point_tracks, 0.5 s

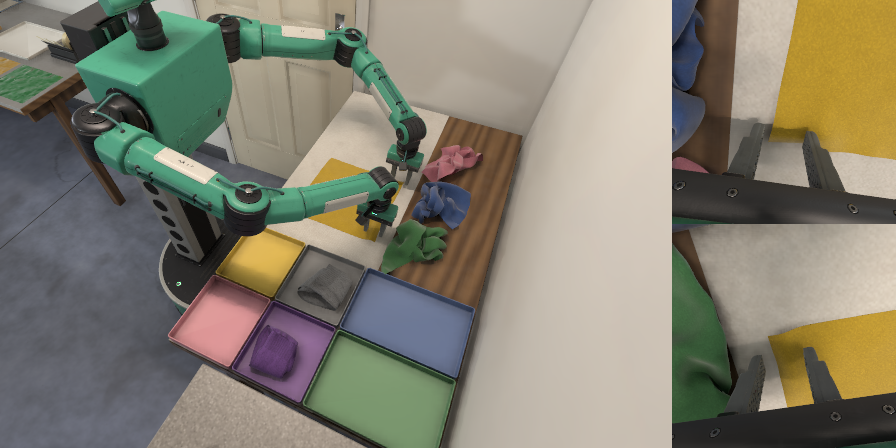R 118 18 1227, -2 61 80, -91 -35 24, 40. L 222 -156 1364, -3 61 80, -91 -35 24, 40. Base. Camera 1013, 0 -61 -79
0: (377.1, 203.8, 1.131)
1: (382.0, 232.2, 1.220)
2: (364.1, 225.4, 1.234)
10: (405.2, 151.7, 1.269)
11: (391.2, 174.9, 1.371)
12: (407.6, 180.6, 1.357)
base: (0.000, 0.000, 0.000)

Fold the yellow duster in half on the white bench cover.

0: (376.4, 207.7, 1.145)
1: (381.9, 235.7, 1.233)
2: (363.0, 228.5, 1.248)
10: (404.2, 155.5, 1.282)
11: (390.4, 178.3, 1.385)
12: (406.6, 183.9, 1.370)
